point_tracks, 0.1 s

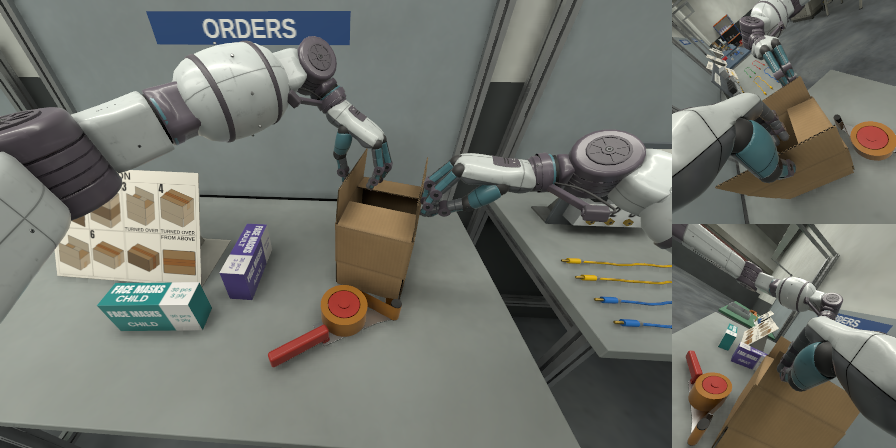R 191 -26 518, -54 55 64, -79 -60 -15, 0, tips 19 59 150, 28 68 155, 6 62 153. L 55 -106 618, 1 79 61, -95 -18 24, 39, tips 21 -27 154, 30 -86 154, 6 -86 154. Base. Head 0 38. Camera 569, 0 -79 -62
0: (486.6, 168.2, 0.441)
1: (435.3, 212.7, 0.519)
2: (427.9, 206.6, 0.516)
3: (0.019, 0.059, 0.150)
4: (0.028, 0.068, 0.155)
5: (0.006, 0.062, 0.153)
10: (361.0, 126.4, 0.545)
11: (346.5, 176.5, 0.625)
12: (370.6, 179.8, 0.611)
13: (0.021, -0.027, 0.154)
14: (0.030, -0.086, 0.154)
15: (0.006, -0.086, 0.154)
base: (0.000, 0.000, 0.000)
head: (-0.002, 0.663)

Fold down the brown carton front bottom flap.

0: (482.1, 165.8, 0.441)
1: (432.4, 211.4, 0.520)
2: (424.9, 205.3, 0.517)
3: (0.025, 0.080, 0.141)
4: (0.029, 0.047, 0.146)
5: (0.007, 0.055, 0.149)
10: (363.9, 126.8, 0.543)
11: (349.5, 177.0, 0.623)
12: (372.8, 180.2, 0.609)
13: (0.022, -0.030, 0.153)
14: (0.029, -0.087, 0.155)
15: (0.006, -0.087, 0.154)
head: (0.000, 0.663)
